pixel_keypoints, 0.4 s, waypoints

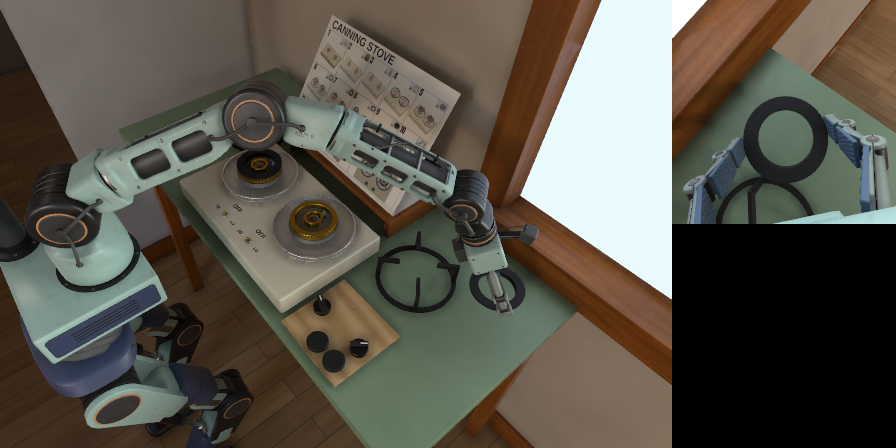R 325 122 973, 41 59 69, 2 75 -66, 108. Base. Camera 895, 1 -66 -75

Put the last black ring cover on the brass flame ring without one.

R580494512588510511604578519 B500500500
